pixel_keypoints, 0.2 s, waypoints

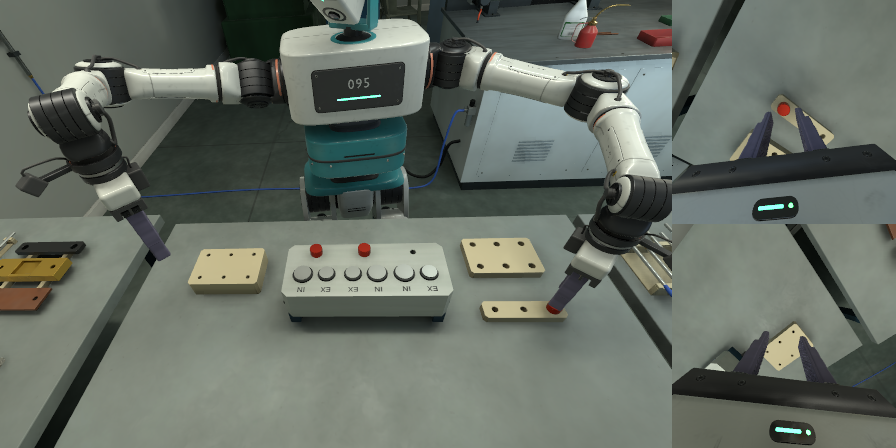R -346 37 614, 7 70 71, -64 -51 57, 55. L 459 143 648, 7 70 71, -71 53 -46, 42. Base. Camera 664, -7 -70 -71

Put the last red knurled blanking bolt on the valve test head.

R287456500 L754552504719622502730591503 B500500500
